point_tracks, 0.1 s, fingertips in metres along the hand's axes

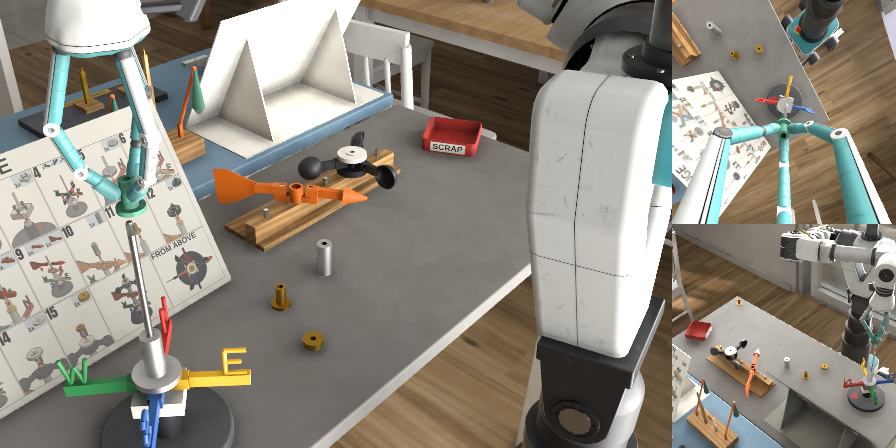R -203 -36 722, 0 83 55, -22 54 -81, 10, tips 0 -13 199, 10 6 199, -9 6 199. Base. Camera 1462, 0 -83 -55
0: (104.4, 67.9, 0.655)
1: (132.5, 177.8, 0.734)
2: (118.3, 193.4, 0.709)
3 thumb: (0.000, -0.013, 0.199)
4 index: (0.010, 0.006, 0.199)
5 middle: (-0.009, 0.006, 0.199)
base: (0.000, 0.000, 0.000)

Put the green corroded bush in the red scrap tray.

0: (146.8, 47.5, 0.694)
1: (167.1, 156.3, 0.768)
2: (159.0, 165.5, 0.752)
3 thumb: (0.000, 0.000, 0.194)
4 index: (-0.006, -0.004, 0.191)
5 middle: (0.007, -0.005, 0.192)
